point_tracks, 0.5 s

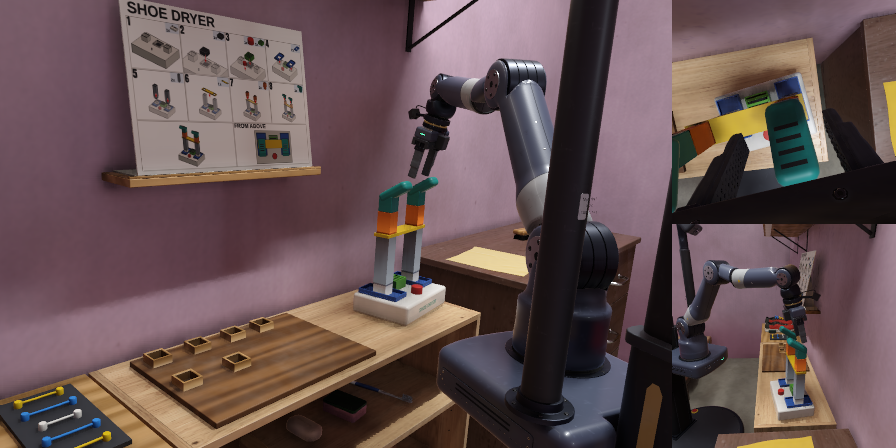R 224 -139 1444, -25 90 35, 58 -14 80, 68. Base. Camera 1227, 5 -98 -20
0: (432.9, 127.9, 1.403)
1: (411.1, 172.3, 1.409)
2: (426.0, 170.1, 1.479)
base: (0.000, 0.000, 0.000)

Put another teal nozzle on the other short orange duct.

0: (445.6, 112.2, 1.335)
1: (422.6, 158.9, 1.341)
2: (437.7, 157.3, 1.411)
